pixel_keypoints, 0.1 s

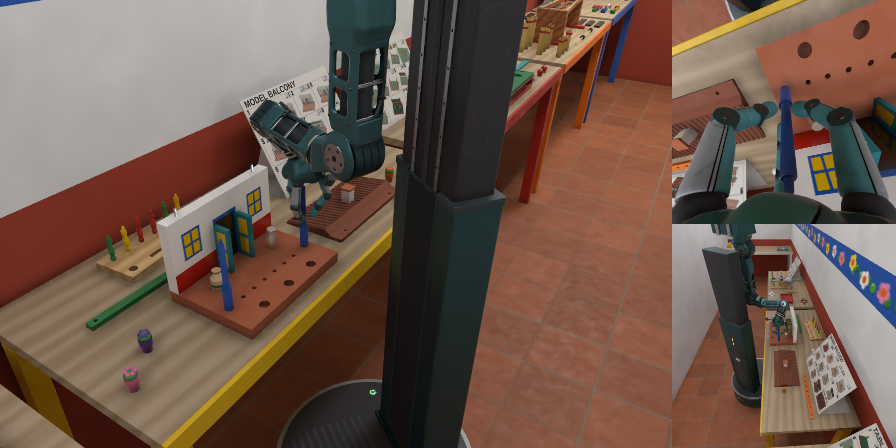R -72 -27 1278, -1 85 53, -99 8 -15, 21, tips 0 -18 152, 16 9 152, -17 10 152. Base. Camera 774, 0 -85 -53

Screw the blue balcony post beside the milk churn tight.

R466413502474481502459483502t500501500i500499500m501500500
